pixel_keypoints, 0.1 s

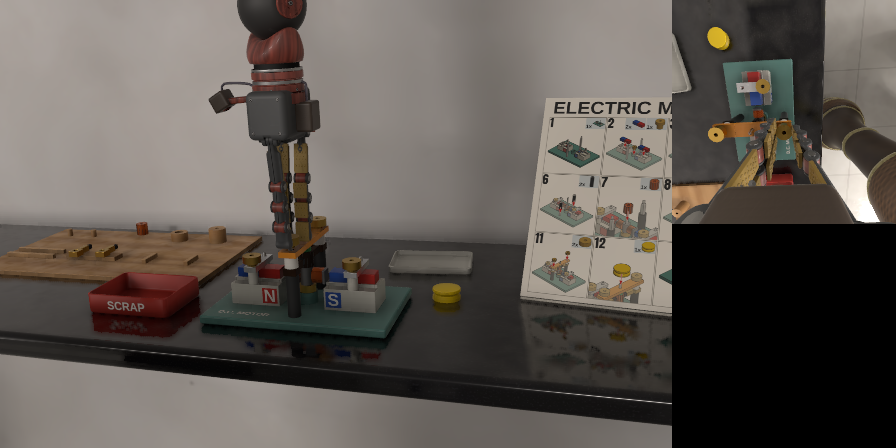R -61 7 938, 5 96 26, -31 26 -91, 24. Camera 376, -5 -97 -26

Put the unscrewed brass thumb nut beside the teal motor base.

R445368500449501498454512501
